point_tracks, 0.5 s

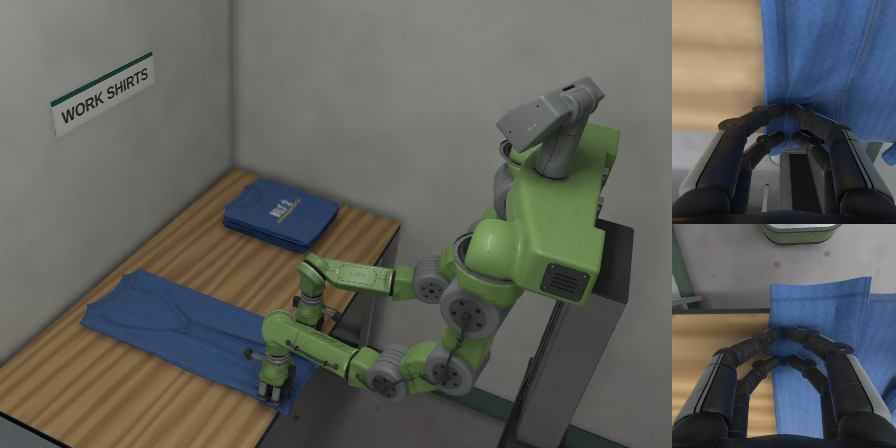R -80 322 1875, -9 80 59, -40 52 -76, 6, tips 18 -11 147, 18 11 147, -18 11 147, -18 -11 147. L -157 444 1700, -10 79 60, 39 -52 76, 0, tips 19 10 147, 18 -6 146, -18 -5 146, -18 18 146. Base. Camera 2195, 9 -80 -59
0: (310.0, 305.8, 1.804)
1: (309.0, 333.4, 1.885)
2: (305.0, 339.4, 1.865)
3: (0.018, -0.011, 0.147)
4: (0.018, 0.011, 0.147)
5: (-0.018, 0.011, 0.147)
6: (-0.018, -0.011, 0.147)
10: (276.1, 364.2, 1.628)
11: (276.0, 392.4, 1.707)
12: (272.3, 398.0, 1.692)
13: (0.019, 0.010, 0.147)
14: (0.018, -0.006, 0.146)
15: (-0.018, -0.005, 0.146)
16: (-0.018, 0.018, 0.146)
base: (0.000, 0.000, 0.000)

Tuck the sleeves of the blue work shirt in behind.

0: (316.6, 297.9, 1.776)
1: (314.3, 325.4, 1.859)
2: (311.3, 331.9, 1.839)
3: (0.018, -0.011, 0.146)
4: (0.018, 0.012, 0.147)
6: (-0.018, -0.012, 0.146)
10: (281.8, 355.3, 1.602)
11: (280.5, 384.0, 1.682)
12: (277.6, 389.9, 1.667)
13: (0.018, 0.009, 0.146)
15: (-0.018, -0.006, 0.146)
16: (-0.018, 0.017, 0.146)
